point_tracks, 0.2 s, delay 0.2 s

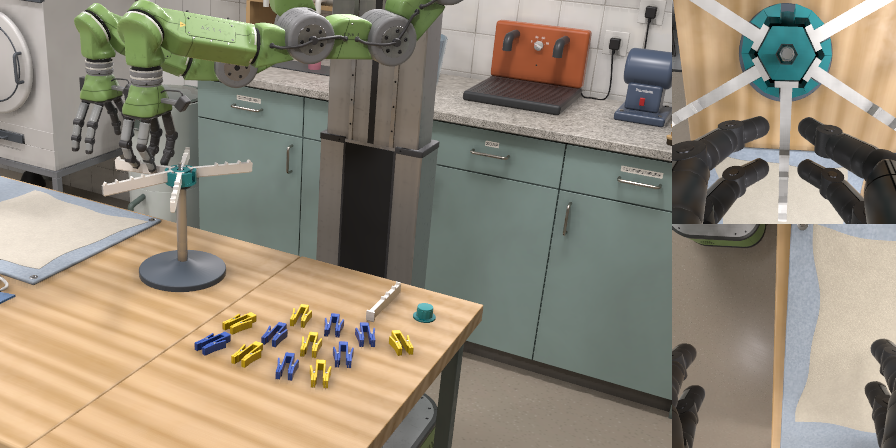R -524 -193 1912, -4 92 38, -40 33 -85, 126, tips 18 -74 147, 18 74 147, -18 74 147, -18 -74 147. L -355 -122 1620, -4 92 38, -44 33 -84, 21, tips 18 18 147, 18 -19 147, -18 -19 147, -18 19 147. Base. Camera 741, 5 -92 -38
0: (99.7, 85.2, 1.867)
1: (123.0, 129.9, 1.974)
2: (81.7, 145.8, 1.850)
3: (0.018, -0.074, 0.147)
4: (0.018, 0.074, 0.147)
5: (-0.018, 0.074, 0.147)
6: (-0.018, -0.074, 0.147)
10: (146.4, 97.9, 1.574)
11: (142.4, 162.2, 1.602)
12: (155.7, 156.6, 1.637)
13: (0.018, 0.018, 0.147)
14: (0.018, -0.019, 0.147)
15: (-0.018, -0.019, 0.147)
16: (-0.018, 0.019, 0.147)
base: (0.000, 0.000, 0.000)

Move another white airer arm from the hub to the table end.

0: (99.8, 85.2, 1.866)
1: (123.0, 129.9, 1.974)
2: (81.7, 145.8, 1.850)
10: (146.8, 104.5, 1.577)
11: (145.4, 167.3, 1.613)
12: (153.0, 164.1, 1.633)
13: (0.018, 0.008, 0.147)
14: (0.018, -0.010, 0.147)
15: (-0.018, -0.012, 0.147)
16: (-0.018, 0.012, 0.147)
